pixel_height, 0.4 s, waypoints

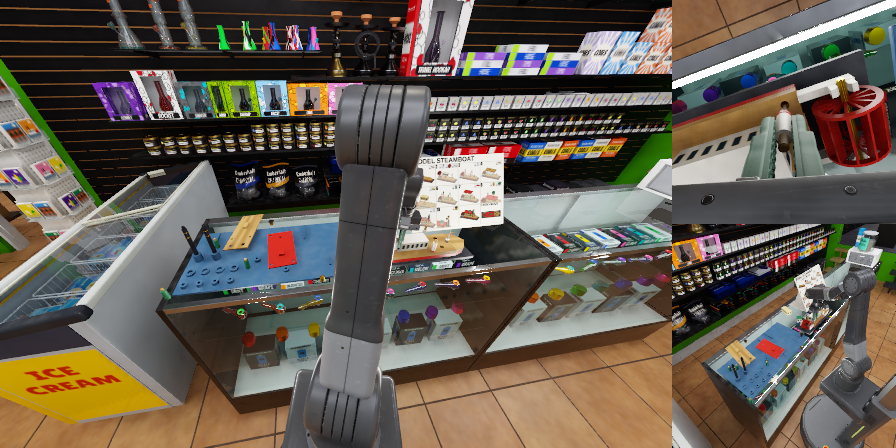R 198 490 564, 0 100 -1, -99 0 10, 13. Head 4 36. Camera 579, 0 59 81, 100 0 0

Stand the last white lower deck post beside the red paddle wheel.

R394242089500500500494 E501500
